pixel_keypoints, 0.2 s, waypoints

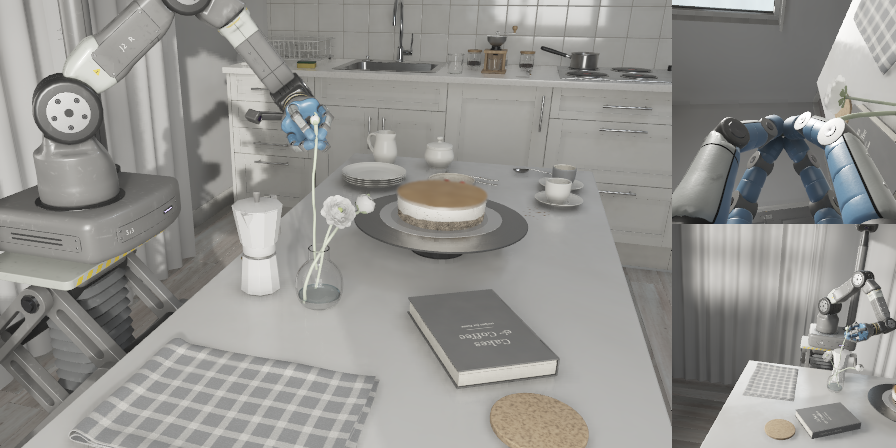R -33 -135 967, 22 49 -85, 62 60 51, 4, tips 0 -9 124, 8 0 122, 0 8 123, -9 0 123. Camera 501, 0 -93 -36

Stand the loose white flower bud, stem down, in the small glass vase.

R464351507473384509481396506t499506497i496499498m498498499r507498497
